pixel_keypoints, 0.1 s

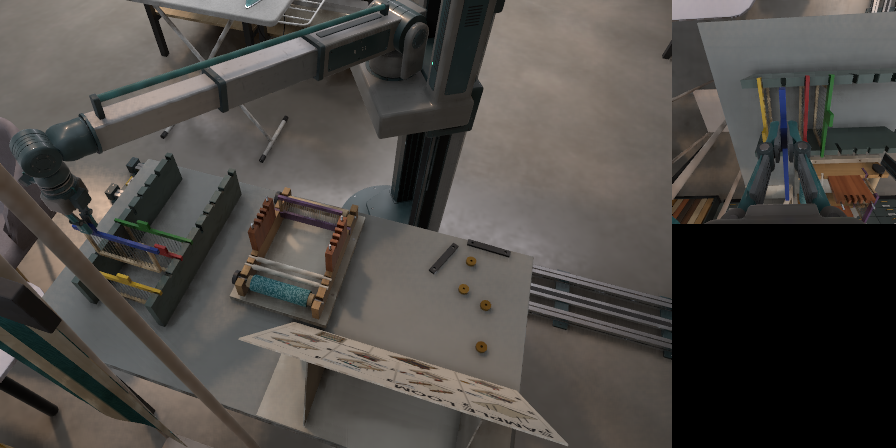R -559 3 1079, 0 59 81, 32 -76 56, 7. Base. Camera 1109, -1 -59 -81

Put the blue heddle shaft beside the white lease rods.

R227418452250479458255469455 B500500500
